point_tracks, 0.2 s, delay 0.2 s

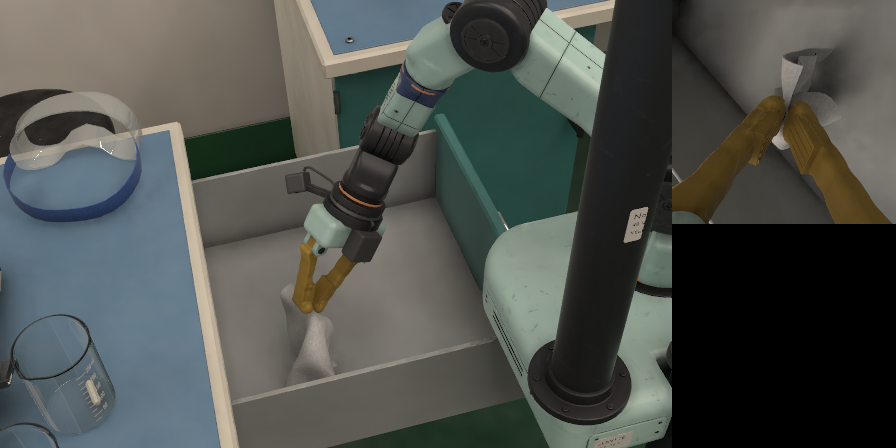R -31 89 1022, -39 83 40, 73 2 68, 2. Camera 889, -7 -70 -71
0: (349.7, 214.1, 0.975)
1: (302.3, 298.2, 1.015)
2: (316.2, 297.6, 1.030)

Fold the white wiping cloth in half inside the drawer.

0: (352.7, 214.2, 0.979)
1: (303.9, 297.9, 1.017)
2: (319.8, 297.2, 1.035)
